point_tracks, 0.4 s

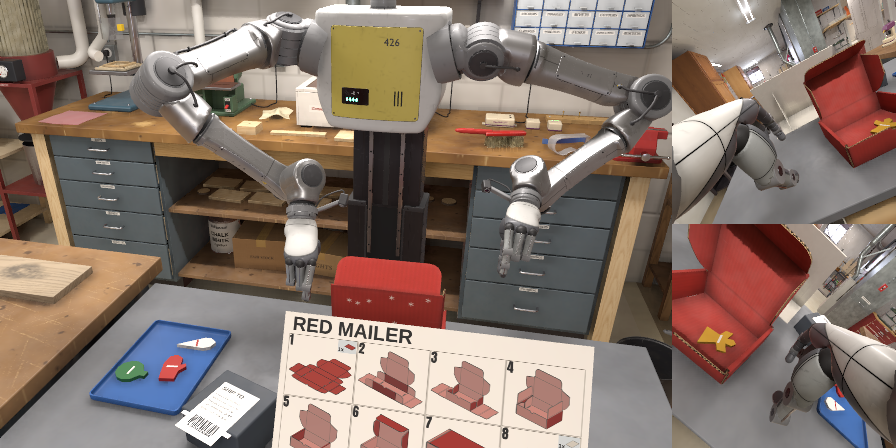R -57 137 1157, 1 90 43, -6 43 -90, 32, tips 14 18 124, 16 84 125, 6 47 80, -11 43 71. L 338 90 1131, -26 96 6, 19 -1 98, 34, tips 13 -16 134, 16 -86 136, 7 -47 81, -11 -44 72. Base. Camera 1568, -1 -90 -43
0: (306.0, 237.6, 1.105)
1: (308.8, 282.4, 1.180)
2: (306.3, 295.8, 1.133)
3: (0.014, 0.018, 0.124)
4: (0.016, 0.084, 0.125)
5: (0.006, 0.047, 0.080)
6: (-0.011, 0.043, 0.071)
10: (517.6, 210.3, 1.124)
11: (499.9, 266.1, 1.157)
12: (502.7, 268.4, 1.105)
13: (0.013, -0.016, 0.134)
14: (0.016, -0.086, 0.136)
15: (0.007, -0.047, 0.081)
16: (-0.011, -0.044, 0.072)
base: (0.000, 0.000, 0.000)

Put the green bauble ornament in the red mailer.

0: (259.3, 248.5, 1.079)
1: (266.0, 293.1, 1.156)
2: (259.6, 307.8, 1.108)
3: (0.014, 0.016, 0.124)
4: (0.016, 0.086, 0.126)
10: (517.4, 210.3, 1.124)
11: (499.8, 266.1, 1.157)
12: (502.7, 268.4, 1.105)
13: (0.013, -0.017, 0.134)
